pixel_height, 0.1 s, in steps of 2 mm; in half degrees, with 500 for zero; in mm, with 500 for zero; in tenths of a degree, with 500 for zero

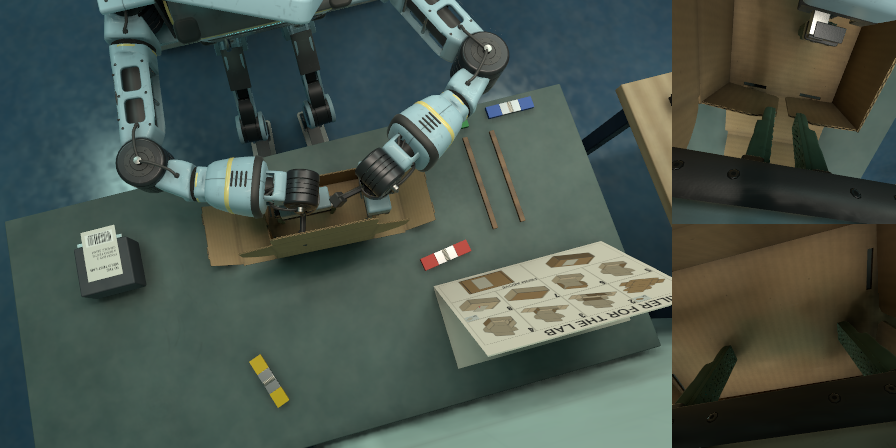R -59 1171 272, 0 100 0, -98 0 -22, 109. L 86 1105 292, -2 100 2, -20 -2 98, 20. Base. Camera 1986, 1 98 21, 100 -1 0

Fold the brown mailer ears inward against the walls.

R305212417501500500483 L369200437498500499497 B500500500
